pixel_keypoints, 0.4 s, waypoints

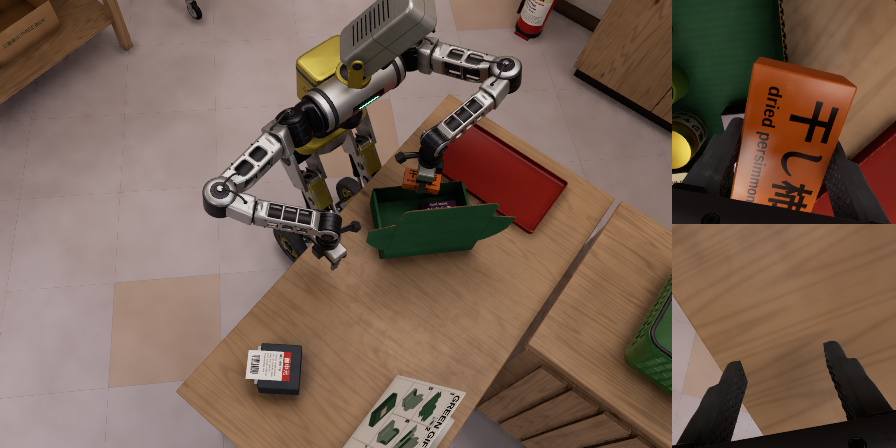R -28 97 1712, -5 44 90, 64 70 -31, 60. L 260 -131 1790, -4 44 90, 20 -88 44, 58. Base. Camera 2448, 5 -44 -90

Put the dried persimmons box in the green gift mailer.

R491523500481534500498563500 L572438500565454499567483501 B500500500
